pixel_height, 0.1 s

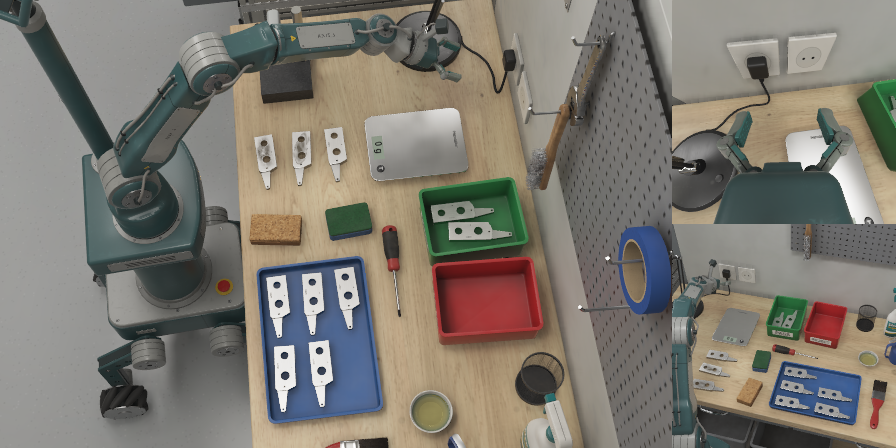R 178 1627 1124, 87 49 -4, -2 -5 -100, 70. Base. Camera 1814, -5 91 42, 100 5 0

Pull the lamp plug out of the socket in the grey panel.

R470056161504491497500
